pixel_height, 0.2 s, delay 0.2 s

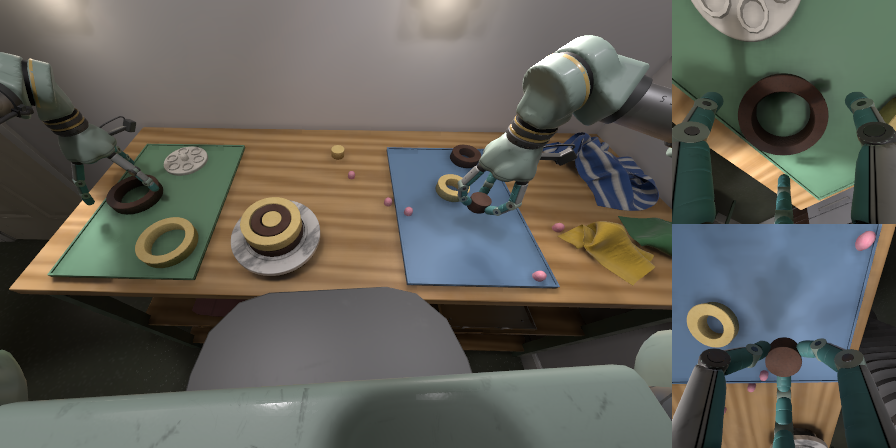R 304 389 341, 1 100 0, -53 0 -85, 35, tips 0 -25 146, 22 12 146, -22 13 146. L -536 442 449, 0 100 -1, 98 0 -20, 142, tips 0 82 147, 71 -41 147, -71 -41 147. Base. Camera 508, 0 81 58, 100 0 0

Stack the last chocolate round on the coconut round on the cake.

R426198132500500501485t500514494i482490491m517490492 L123181066t500501499i500500500m500500500
